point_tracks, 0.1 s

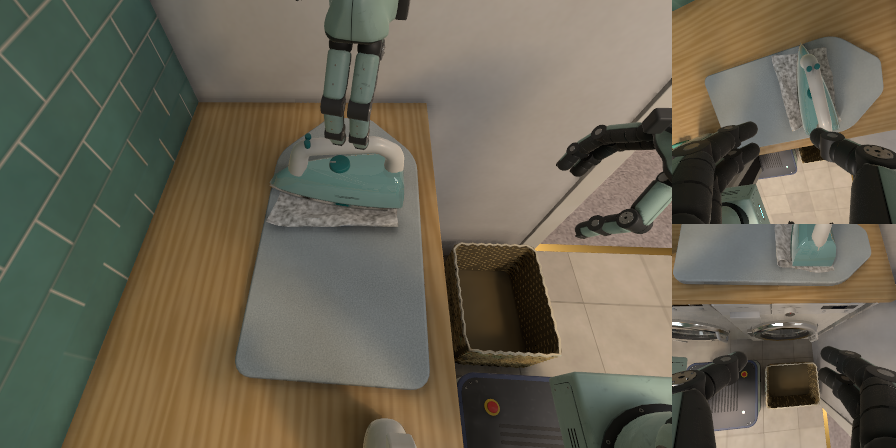R 385 -47 524, -35 37 86, 17 -88 45, 95, tips 0 -60 177, 15 58 179, -15 58 178. L 30 -149 453, 0 60 80, 27 -77 58, 67, tips 0 45 176, 15 -44 178, -15 -44 178. Camera 604, -5 -51 -86
0: (676.8, 149.8, 0.421)
1: (588.7, 225.4, 0.499)
2: (576.8, 163.4, 0.550)
3: (0.000, -0.060, 0.177)
4: (0.015, 0.058, 0.179)
5: (-0.015, 0.058, 0.178)
10: (363.0, 13.7, 0.357)
11: (364.1, 94.3, 0.478)
12: (349.0, 131.5, 0.428)
13: (0.000, 0.045, 0.176)
14: (0.015, -0.044, 0.178)
15: (-0.015, -0.044, 0.178)

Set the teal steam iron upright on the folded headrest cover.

0: (676.6, 149.7, 0.422)
1: (588.6, 225.5, 0.499)
2: (576.7, 163.1, 0.551)
10: (364.4, 27.8, 0.344)
11: (366.6, 106.9, 0.465)
12: (349.3, 146.9, 0.415)
13: (0.000, 0.046, 0.176)
